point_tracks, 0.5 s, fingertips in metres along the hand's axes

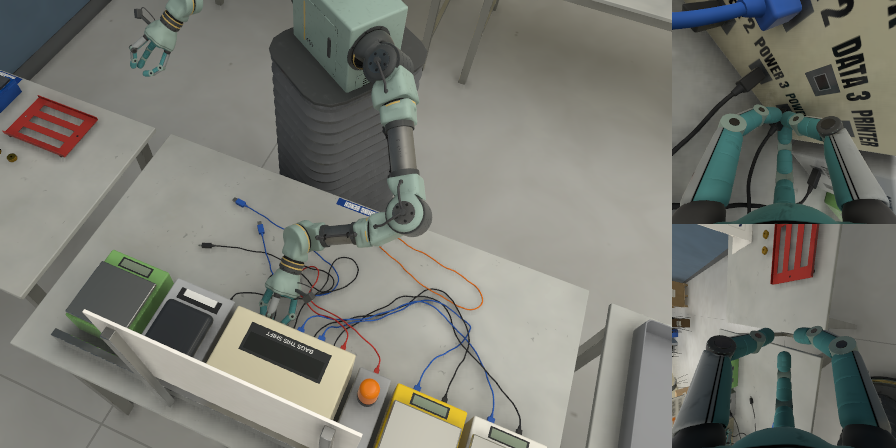R -568 -458 1590, -65 68 34, 52 8 85, 27, tips 0 -21 146, 19 11 147, -18 11 147. L -167 257 1381, -34 94 8, -18 2 -98, 3, tips 0 4 144, 11 -5 145, -11 -5 145. Base. Camera 1369, 5 -52 -85
0: (162.2, 32.6, 1.550)
1: (133.1, 63.0, 1.571)
2: (146.5, 68.2, 1.610)
3 thumb: (0.000, -0.021, 0.146)
4 index: (0.019, 0.011, 0.147)
5 middle: (-0.018, 0.011, 0.147)
10: (284.7, 280.5, 1.371)
11: (267.4, 325.5, 1.369)
12: (270.2, 323.6, 1.392)
13 thumb: (0.000, 0.004, 0.144)
14 index: (0.011, -0.005, 0.145)
15 middle: (-0.011, -0.005, 0.145)
base: (0.000, 0.000, 0.000)

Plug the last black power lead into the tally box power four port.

0: (162.2, 32.6, 1.550)
1: (133.2, 63.0, 1.571)
2: (146.5, 68.2, 1.610)
10: (285.2, 280.2, 1.372)
11: (268.0, 325.0, 1.371)
12: (270.6, 323.3, 1.393)
14 index: (-0.005, 0.001, 0.136)
15 middle: (0.005, 0.001, 0.136)
